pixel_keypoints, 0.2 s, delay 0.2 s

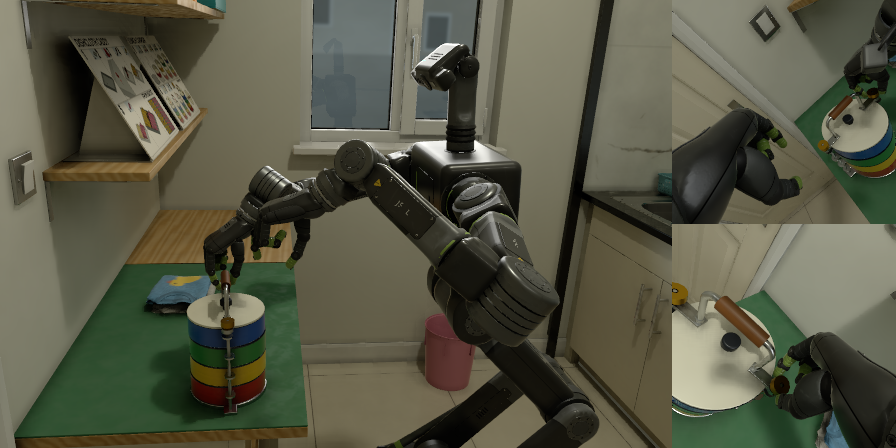R -235 122 1216, -3 95 31, -93 9 -35, 7, tips 6 31 125, 24 61 125, 7 45 70, -10 42 62, -22 41 56. L -106 56 981, -24 92 32, 97 25 -1, 26, tips 15 -18 124, 15 -75 125, 6 -44 74, -10 -40 66, -21 -39 60. Base. Camera 700, 3 -95 -31

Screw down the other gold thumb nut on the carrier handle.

R387504500393583499385585501t512504498i492497499m500500500l500500500 L452449500450552500426542500t500500500i500499500m500500499l500500500 B500500500
